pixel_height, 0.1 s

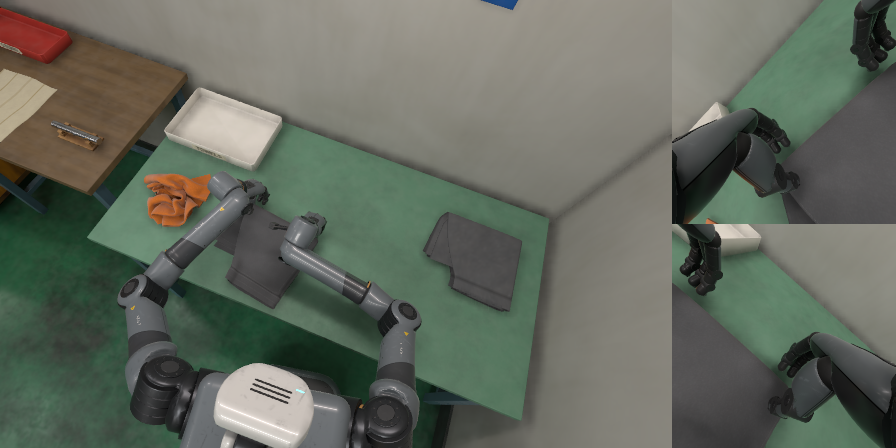R -9 1106 497, -4 99 -11, 37 12 92, 40, tips 17 18 124, 26 75 124, 6 75 124, -15 75 121. L -188 1108 602, -7 99 -10, -58 -12 -81, 40, tips 16 -19 124, 26 -75 125, 6 -76 125, -15 -75 121. Base. Camera 1162, 7 90 44, 100 -8 0

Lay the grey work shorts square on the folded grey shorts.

R307235046500501500501t500500500i500500500m500500500r500500500 L256205044501499501501t500500500i500500500m500500500r500500500 B500500500
